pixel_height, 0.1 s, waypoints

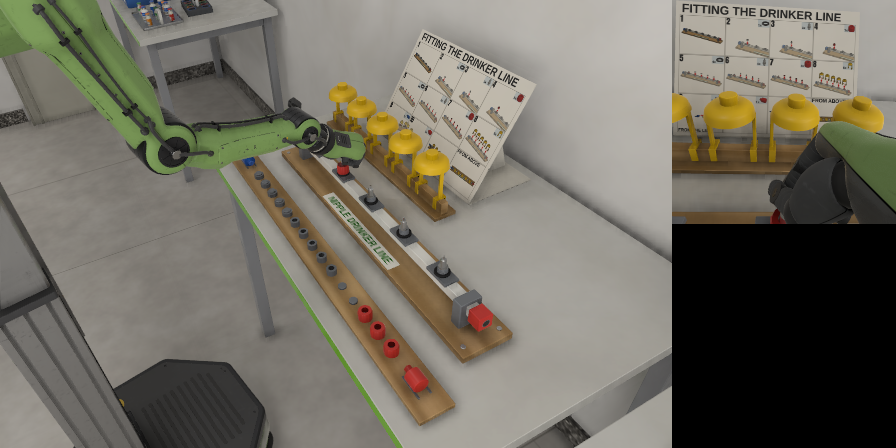R -23 680 1064, -8 87 48, 99 0 17, 0, tips 28 57 115, 17 55 125, 7 45 62, -10 43 56. Base. Camera 786, -4 63 77, 100 7 0

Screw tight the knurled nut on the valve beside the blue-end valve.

R342157119499500500500t499495501i500499499m500499501r500500500 B500500499
